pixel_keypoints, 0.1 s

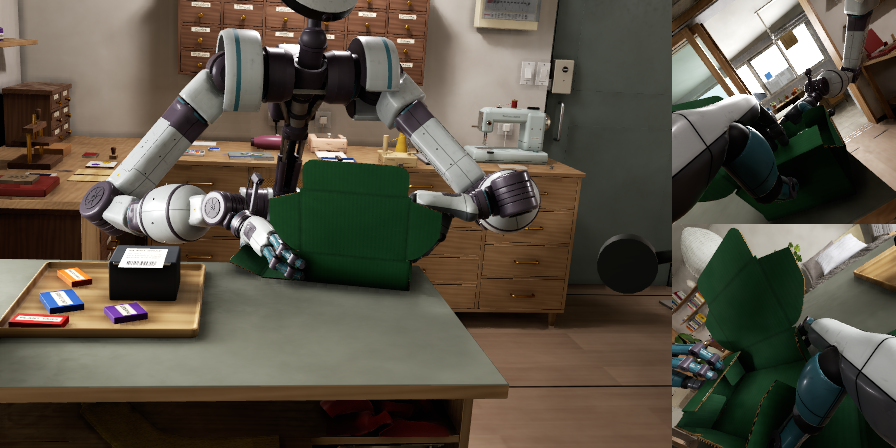R -51 71 1639, 90 43 3, -7 23 -97, 119, tips 18 -44 131, 30 160 130, 5 155 137. L 138 41 1611, -60 78 18, 80 58 16, 54, tips 20 -20 153, 30 -93 154, 6 -96 155. Base. Camera 1361, 6 -97 -24

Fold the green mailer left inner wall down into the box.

R426509502480532500472559500t504507507i500499501m500498502 L599461500574541500552517501t504493499i500500500m501501500 B500500500
